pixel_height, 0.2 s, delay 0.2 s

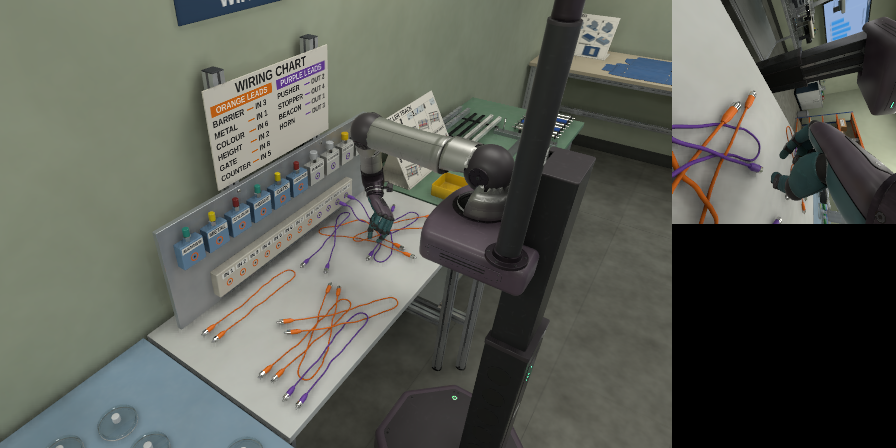R 125 982 1314, -38 82 -43, 67 -8 -74, 11, tips 15 28 124, 15 66 126, 7 43 74, -10 40 66, -21 39 60. Base. Camera 1055, 0 58 82, 100 0 0

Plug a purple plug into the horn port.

R374238064500498500499t500500500i500500500m500500500r500500500l500500499 B500500500
